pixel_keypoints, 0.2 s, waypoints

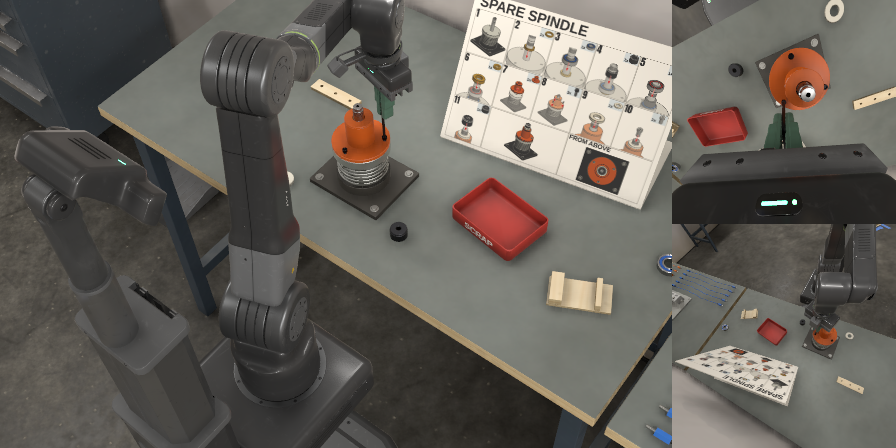R 90 -209 1630, 8 62 78, -55 -62 56, 4. Base. Camera 1349, -9 -62 -78

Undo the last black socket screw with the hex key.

R544253501552330503542326499 B500500500
